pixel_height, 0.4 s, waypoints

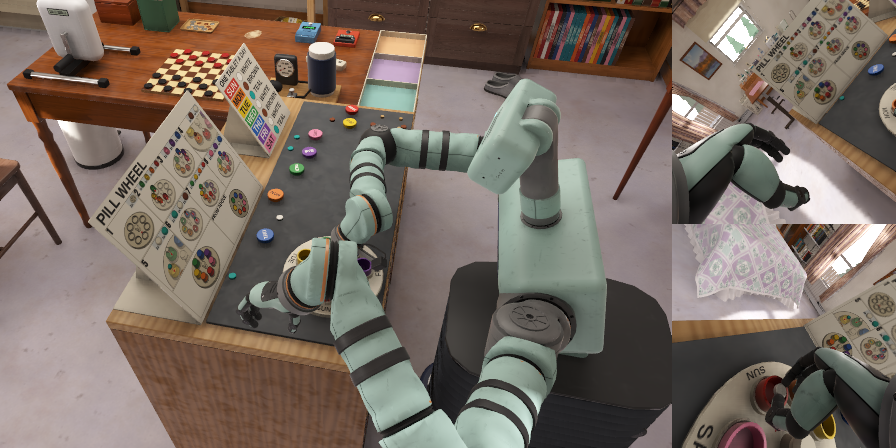R -12 835 636, 9 100 4, -98 9 -19, 5, tips 15 26 91, 15 51 92, 5 36 59. L -89 672 444, 1 100 0, 96 0 -29, 45, tips 13 -11 105, 18 -69 106, 3 -68 105. Camera 881, 1 72 70, 100 -1 0

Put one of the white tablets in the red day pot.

R325286045500501501505t500497500i500504500 L273321209500500500501t500501500i500500500m500500501
